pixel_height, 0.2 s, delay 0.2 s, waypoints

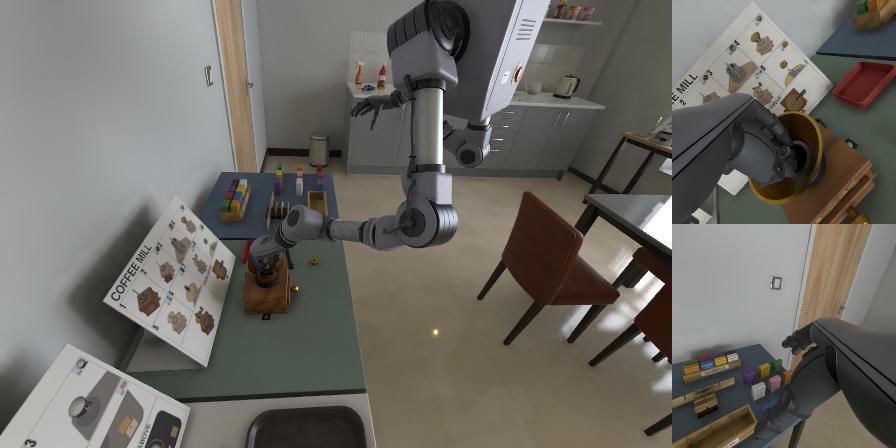R 132 349 1250, -54 82 -19, -65 -27 71, 96, tips 15 -12 123, 26 105 124, 5 106 125, -16 106 122, -40 102 103. L -166 625 653, -6 100 -2, 98 5 -18, 13, tips 15 -32 124, 22 -61 125, 5 -60 125, -12 -43 56, -28 -40 51. Base. Camera 759, 4 57 82, 100 -6 0

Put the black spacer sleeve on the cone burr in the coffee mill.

R362119409500500500500 L263247203499513498506t500502500i500497500m500497500r500501505l500501504 B500500500
